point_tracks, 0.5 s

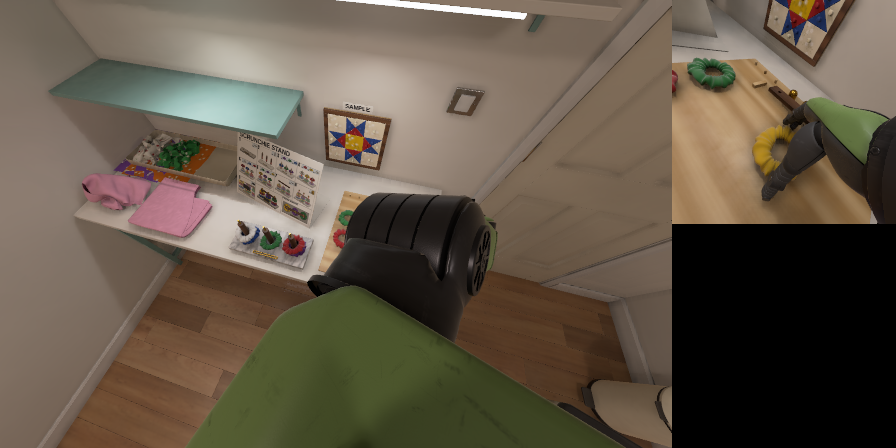R 263 22 973, -18 52 84, -18 -85 49, 96, tips 15 -11 123, 24 105 125, 7 106 126, -10 40 66. Base. Head -58 60. Camera 1640, 0 -50 -87
0: (407.9, 212.7, 0.873)
1: (399.7, 240.0, 0.944)
2: (391.5, 216.9, 1.001)
3: (0.015, -0.011, 0.123)
4: (0.024, 0.105, 0.125)
5: (0.007, 0.106, 0.126)
6: (-0.010, 0.040, 0.066)
base: (0.000, 0.000, 0.000)
head: (-1.012, 1.049)

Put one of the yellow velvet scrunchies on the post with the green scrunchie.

0: (407.9, 212.7, 0.873)
1: (399.3, 238.9, 0.947)
2: (391.9, 218.0, 0.999)
3: (0.015, -0.004, 0.125)
4: (0.023, 0.094, 0.125)
5: (0.007, 0.095, 0.126)
